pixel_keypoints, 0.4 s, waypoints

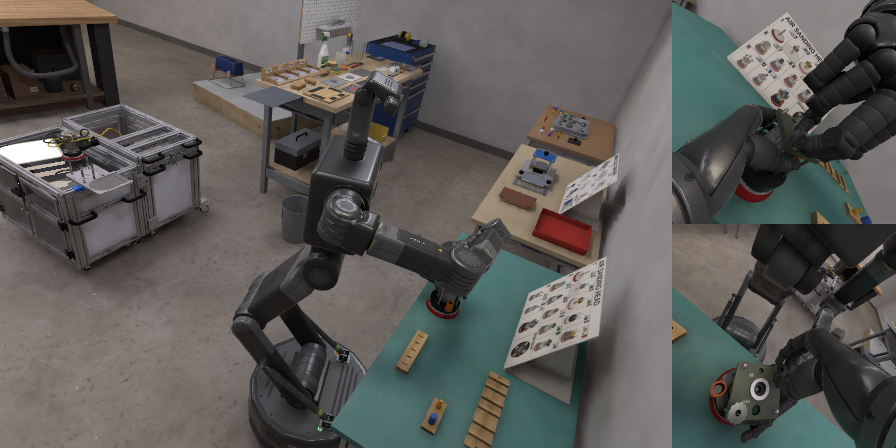R 357 160 1442, -15 82 56, -92 -32 23, 13, tips 15 33 123, 24 61 125, 6 61 124, -10 43 56, -22 42 51. L 374 226 1446, 11 65 -75, -98 -5 -19, 51, tips 16 -18 128, 27 -87 127, 3 -81 131, -13 -118 118, -30 -109 99. Base. Camera 1840, 14 -81 -56

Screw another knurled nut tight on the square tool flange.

R616528500609572501603569499t500499500i500501500m500501500r500500500l500500500 L600561499603599501618600498t500470495i498520500m501510498r500500500l499499499 B500500500
